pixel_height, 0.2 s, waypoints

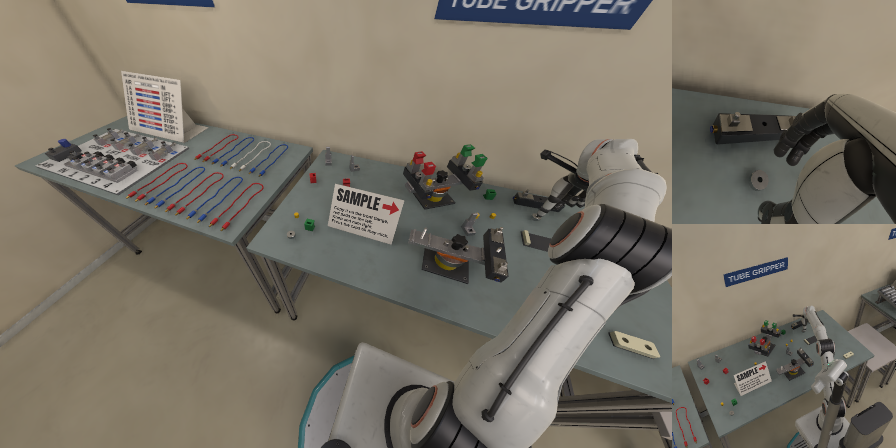R 759 568 567, -1 100 -1, 84 1 54, 61, tips 22 26 177, 33 107 178, 9 107 178, -14 57 93, -30 55 84. Base. Camera 643, 0 76 65, 100 0 0

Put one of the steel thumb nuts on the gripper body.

R547208069501500499500t500500500r500500500l500500500 B500500500
